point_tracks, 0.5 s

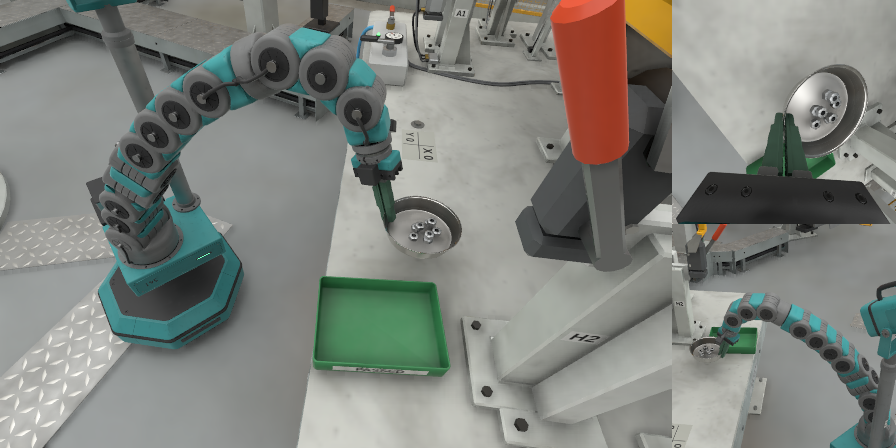R 105 -19 669, 27 76 59, 81 16 -57, 2. Camera 579, 4 -66 -75
0: (375.4, 162.0, 0.598)
1: (382.3, 213.0, 0.675)
2: (392.3, 214.6, 0.662)

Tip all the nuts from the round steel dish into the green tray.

0: (360.1, 191.2, 0.534)
1: (368.3, 244.2, 0.611)
2: (376.0, 248.6, 0.597)
